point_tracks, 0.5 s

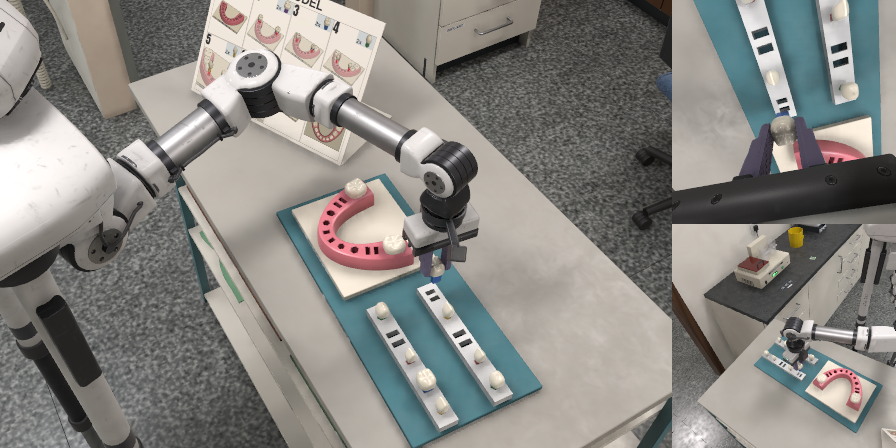R 166 68 1278, 1 65 76, -93 29 -24, 27. Base. Camera 1121, -1 -65 -76
0: (441.3, 216.2, 1.188)
1: (447.2, 259.6, 1.284)
2: (422.0, 268.2, 1.273)
base: (0.000, 0.000, 0.000)

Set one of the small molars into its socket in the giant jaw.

0: (411.0, 180.8, 1.206)
1: (419.6, 230.1, 1.297)
2: (393.6, 230.6, 1.297)
